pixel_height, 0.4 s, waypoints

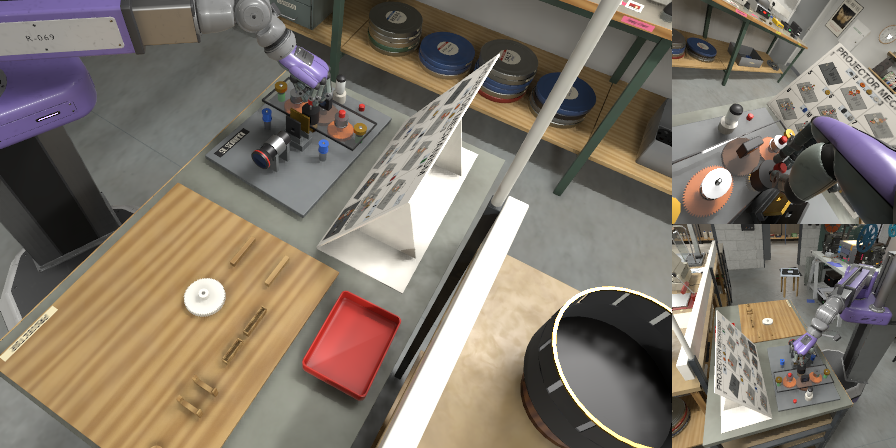R -7 734 822, 0 100 0, 99 0 -16, 8, tips 16 35 122, 23 57 122, 5 59 122, -8 28 69, -16 30 59. Base. Camera 842, 5 83 56, 100 -6 0

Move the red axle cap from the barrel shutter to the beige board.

R310095112500500500492t500508497i499503501m501499500r499503507l499502510 B500500500
